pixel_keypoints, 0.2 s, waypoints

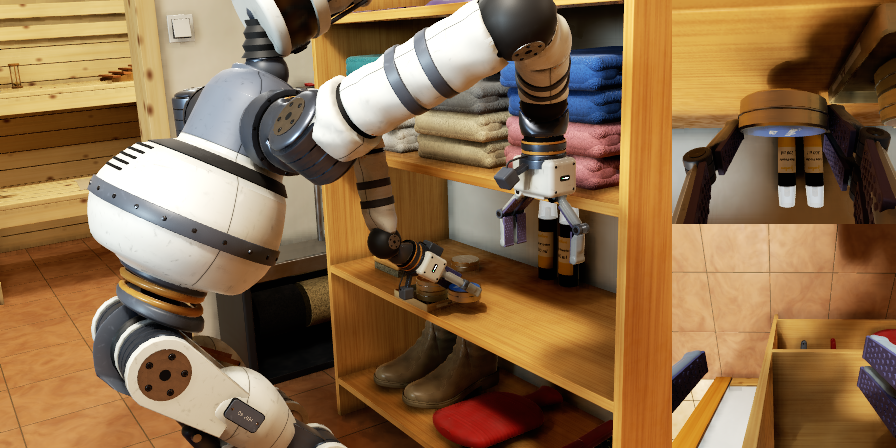R 312 44 1151, 7 97 25, -48 -18 86, 120. L 273 132 1653, 76 42 49, -46 -19 87, 70. Camera 617, -6 -97 -25

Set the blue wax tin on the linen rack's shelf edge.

R705425500 L590575497619601493639616498
